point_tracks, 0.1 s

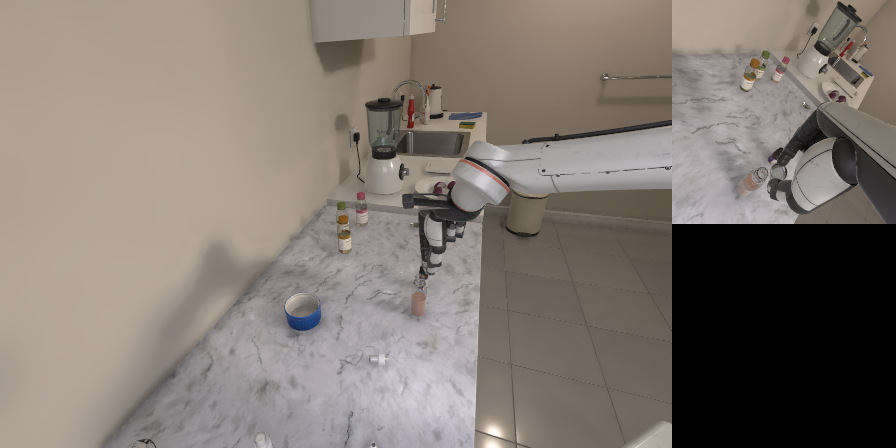R 210 81 756, 0 87 48, -1 -48 87, 12, tips 22 42 177, 22 86 178, 10 64 89, -14 61 79, -31 59 72. Camera 612, -7 -87 -49
0: (435.1, 211.7, 0.698)
1: (429.4, 263.1, 0.742)
2: (425.8, 254.9, 0.770)
3: (0.022, 0.042, 0.177)
4: (0.022, 0.086, 0.178)
5: (0.010, 0.064, 0.089)
6: (-0.014, 0.061, 0.079)
7: (-0.031, 0.059, 0.072)

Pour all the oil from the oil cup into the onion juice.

0: (435.7, 211.2, 0.698)
1: (429.6, 260.9, 0.748)
2: (427.4, 255.7, 0.766)
3: (0.023, 0.052, 0.174)
4: (0.023, 0.076, 0.175)
6: (-0.015, 0.061, 0.079)
7: (-0.030, 0.059, 0.073)
